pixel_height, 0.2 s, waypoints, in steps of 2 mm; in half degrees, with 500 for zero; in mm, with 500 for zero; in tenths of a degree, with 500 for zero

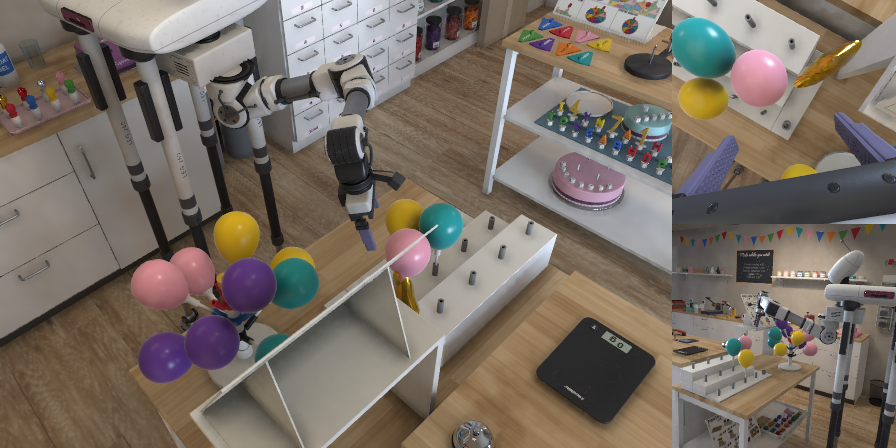R 35 860 877, 23 97 4, -9 7 -99, 110. Base. Camera 2004, -3 70 72, 100 5 0

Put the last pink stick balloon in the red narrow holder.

R383227559497483492500 B500500500
